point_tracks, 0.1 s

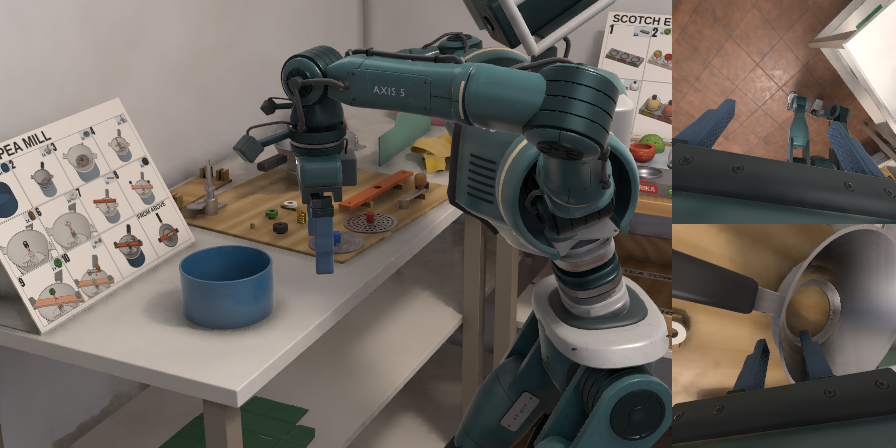R -47 -129 2296, 4 68 73, 3 -73 68, 38. L -19 24 1359, 3 93 37, -10 -36 93, 110. Base. Camera 1658, -3 -93 -37
0: (308.7, 116.2, 2.209)
1: (311.5, 170.1, 2.277)
2: (312.6, 150.7, 2.316)
10: (316.2, 148.6, 1.315)
11: (315.2, 223.4, 1.419)
12: (324.1, 264.3, 1.299)
base: (0.000, 0.000, 0.000)

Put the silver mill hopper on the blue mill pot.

0: (308.7, 116.1, 2.208)
1: (311.8, 163.3, 2.289)
2: (312.2, 156.5, 2.303)
